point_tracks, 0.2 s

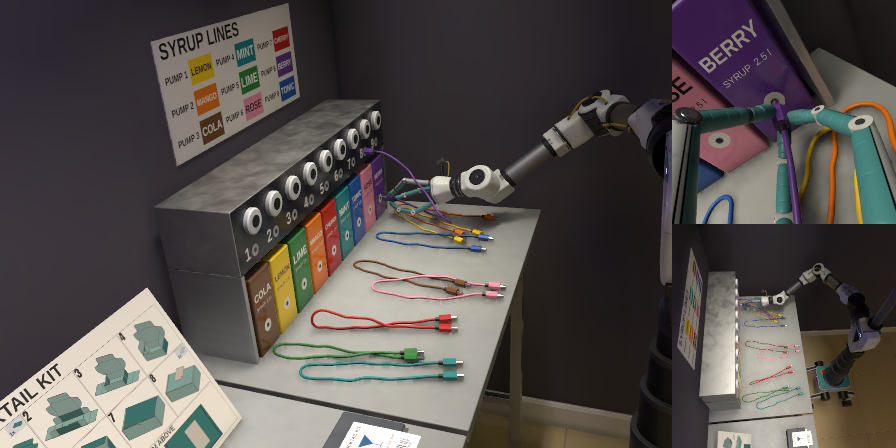R 172 -76 1962, -82 15 56, 51 63 58, 10, tips 0 -16 196, 4 7 197, -9 6 199. Base. Camera 1681, -10 -91 -41
0: (426.8, 191.4, 1.895)
1: (389.2, 195.0, 1.954)
2: (393.8, 201.4, 1.971)
3: (0.000, -0.016, 0.196)
4: (0.004, 0.007, 0.197)
5: (-0.009, 0.006, 0.199)
base: (0.000, 0.000, 0.000)

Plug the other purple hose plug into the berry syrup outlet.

0: (426.6, 187.8, 1.898)
1: (387.9, 193.0, 1.950)
2: (395.3, 202.4, 1.976)
3: (0.000, 0.005, 0.189)
4: (-0.022, -0.013, 0.181)
5: (0.023, -0.014, 0.181)
base: (0.000, 0.000, 0.001)
